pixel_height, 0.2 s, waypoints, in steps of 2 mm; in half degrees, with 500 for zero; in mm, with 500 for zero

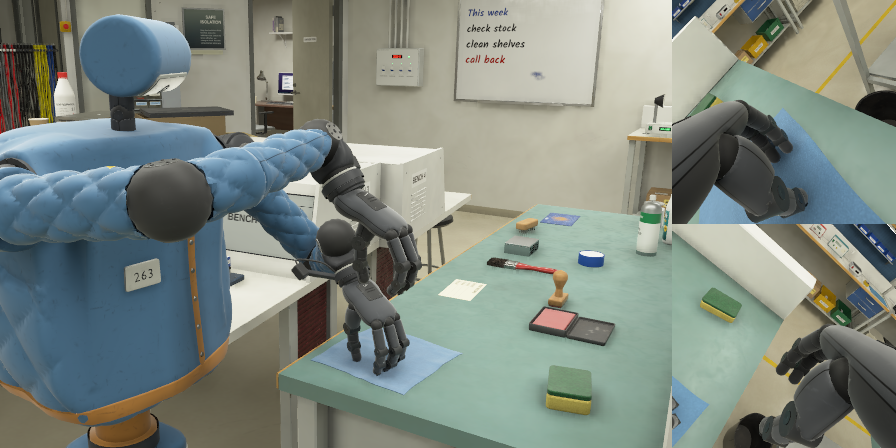R 72 319 932, 0 100 0, 84 0 -54, 49, tips 17 13 124, 26 78 125, 6 79 125, -15 78 121. L 60 511 1058, 1 100 0, -66 1 75, 42, tips 18 -17 124, 26 -76 125, 6 -75 125, -15 -76 121. Camera 1388, 0 25 97, 100 0 0

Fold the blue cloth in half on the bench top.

R377289521500499500493t500501500i500497500m500497500r500498500 L367352444500500500501t501500500i500500500m500499500r500500500
